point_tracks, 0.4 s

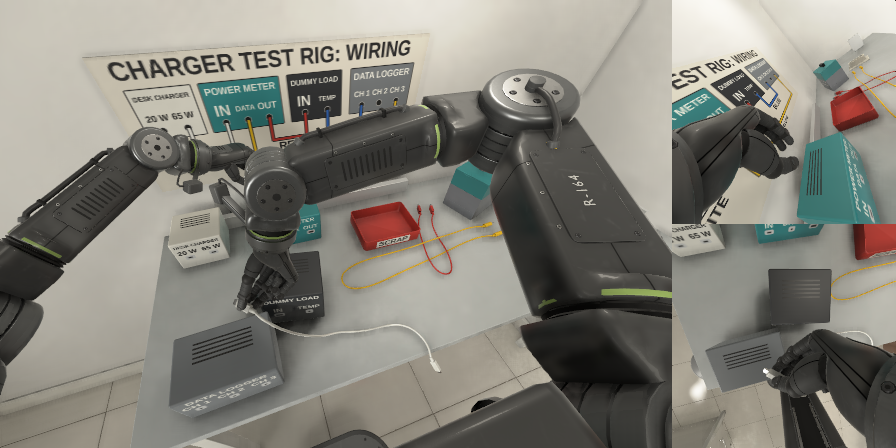R -135 119 399, -50 87 -1, 36 21 91, 3, tips 12 31 105, 20 46 106, 6 47 105, -8 36 47, -18 35 43. L -178 -101 587, 29 45 84, -69 71 -14, 16, tips 13 -25 104, 20 -53 105, 5 -53 105, -8 -34 55, -18 -33 50. Base. Head -18 46. Camera 582, 1 -69 -72
0: (285.7, 232.9, 0.400)
1: (241.2, 302.0, 0.388)
2: (251.3, 301.1, 0.409)
3: (0.012, 0.031, 0.105)
4: (0.020, 0.046, 0.106)
5: (0.006, 0.047, 0.105)
6: (-0.008, 0.036, 0.047)
7: (-0.018, 0.035, 0.043)
10: (219.7, 139.4, 0.485)
11: (249.3, 183.5, 0.584)
12: (261.0, 172.5, 0.589)
13: (0.013, -0.025, 0.104)
14: (0.020, -0.053, 0.105)
15: (0.005, -0.053, 0.105)
16: (-0.008, -0.034, 0.055)
17: (-0.018, -0.033, 0.050)
base: (0.000, 0.000, 0.000)
head: (-0.316, 0.803)

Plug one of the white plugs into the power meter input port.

0: (288.5, 232.3, 0.401)
1: (244.7, 301.0, 0.391)
2: (253.3, 300.3, 0.409)
3: (0.014, 0.047, 0.100)
4: (0.018, 0.038, 0.103)
5: (0.005, 0.040, 0.101)
6: (-0.008, 0.036, 0.046)
7: (-0.018, 0.034, 0.043)
10: (222.3, 138.9, 0.486)
11: (251.2, 183.2, 0.585)
12: (262.9, 172.2, 0.590)
15: (0.005, -0.054, 0.105)
16: (-0.008, -0.034, 0.056)
17: (-0.017, -0.033, 0.050)
base: (0.000, 0.002, 0.001)
head: (-0.314, 0.803)
